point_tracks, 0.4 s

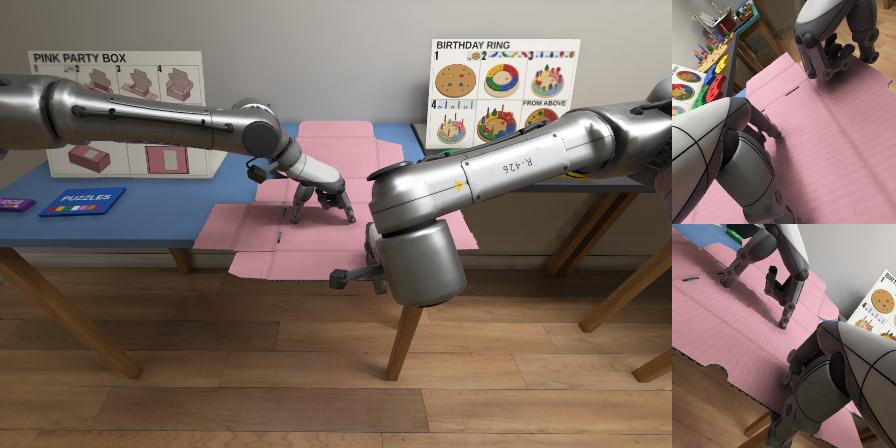R 71 80 525, 0 61 79, -1 -79 61, 3, tips 15 22 122, 21 36 82, 7 47 81, -11 43 71. L -24 -9 603, 1 75 67, -100 7 -6, 73, tips 9 11 132, 16 -109 135, 7 -47 81, -11 -43 72. Base. Head 0 41. Camera 1207, 0 -75 -66
0: (382.0, 227.7, 0.430)
1: (374.1, 272.2, 0.518)
2: (372.9, 261.0, 0.532)
3: (0.015, 0.022, 0.122)
4: (0.021, 0.036, 0.082)
5: (0.007, 0.047, 0.081)
6: (-0.011, 0.043, 0.071)
10: (321.3, 169.2, 0.523)
11: (301.7, 220.1, 0.600)
12: (345.6, 217.1, 0.606)
13: (0.009, 0.011, 0.132)
14: (0.016, -0.109, 0.135)
15: (0.007, -0.047, 0.081)
16: (-0.011, -0.043, 0.072)
base: (0.000, 0.000, 0.000)
head: (-0.001, 0.720)

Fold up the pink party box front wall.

0: (383.4, 216.4, 0.419)
1: (375.1, 263.8, 0.507)
2: (373.9, 252.8, 0.521)
5: (0.007, 0.047, 0.080)
10: (321.0, 173.3, 0.529)
11: (304.8, 223.1, 0.606)
12: (341.3, 220.7, 0.611)
13: (0.010, 0.006, 0.133)
14: (0.017, -0.098, 0.137)
base: (0.000, 0.000, -0.001)
